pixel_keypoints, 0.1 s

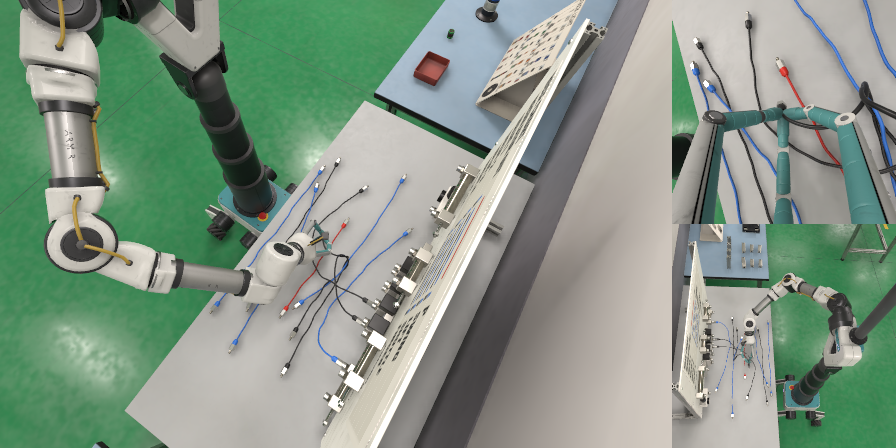R -40 40 1054, 31 -16 94, 1 99 16, 0, tips 0 -8 198, 4 2 198, -3 1 196. Base. Camera 1038, 2 -39 -92

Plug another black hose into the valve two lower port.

R466525501489505493487522498t500515494i481489491m518490492 B500500500
